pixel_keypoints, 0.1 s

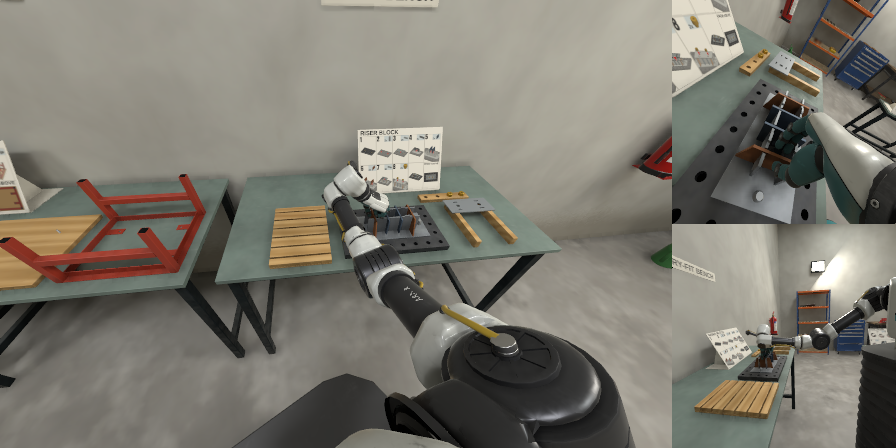R 146 -39 854, 0 58 82, 100 -5 3, 18, tips 15 30 124, 24 64 126, 6 63 125, -10 40 65, -21 39 59. Base. Head -32 42. Camera 636, 1 -73 -68

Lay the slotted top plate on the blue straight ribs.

R543440475534475478541474478t500499500i500499500m500500500r500500500l500500500 B500500500
